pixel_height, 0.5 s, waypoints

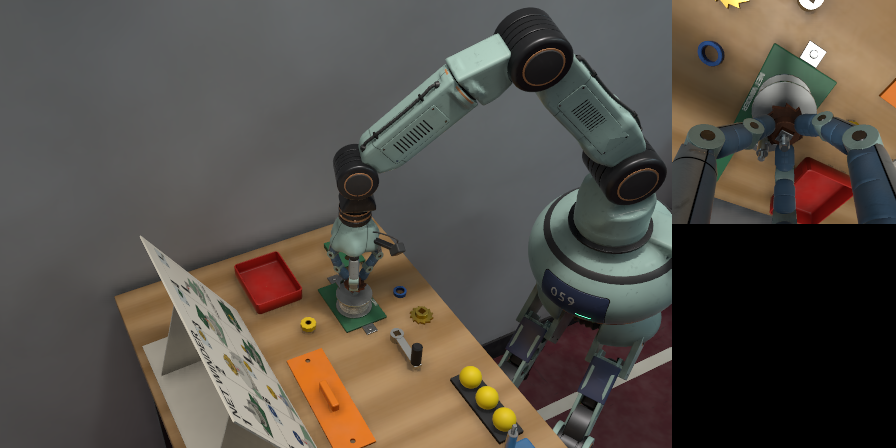R 33 1033 1049, 0 100 0, -89 0 -46, 20, tips 0 -18 146, 16 10 146, -15 10 146. Base. Camera 1118, 0 65 76, 100 0 0

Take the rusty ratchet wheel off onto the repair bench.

R357267142500500500486t500514493i484490491m516490491
